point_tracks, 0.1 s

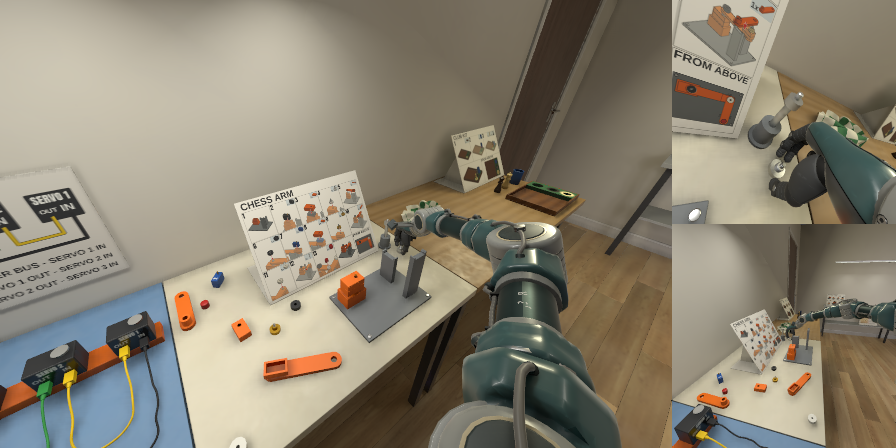R 236 83 917, -3 80 60, -10 -60 80, 31, tips 15 22 124, 24 68 126, 6 68 125, -10 40 66, -22 39 60. Base. Head -44 33. Camera 1369, 0 -84 -54
0: (406.8, 219.0, 0.845)
1: (402.5, 250.7, 0.897)
2: (398.2, 241.3, 0.937)
3: (0.015, 0.022, 0.124)
4: (0.024, 0.068, 0.126)
5: (0.006, 0.068, 0.125)
6: (-0.010, 0.040, 0.066)
7: (-0.022, 0.039, 0.060)
base: (0.000, 0.000, 0.000)
head: (-0.769, 0.570)

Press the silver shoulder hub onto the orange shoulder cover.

0: (406.8, 219.0, 0.845)
1: (402.1, 249.9, 0.900)
2: (398.6, 242.1, 0.934)
3: (0.015, 0.027, 0.124)
4: (0.024, 0.063, 0.126)
5: (0.006, 0.063, 0.125)
6: (-0.010, 0.040, 0.065)
7: (-0.021, 0.039, 0.059)
head: (-0.768, 0.570)
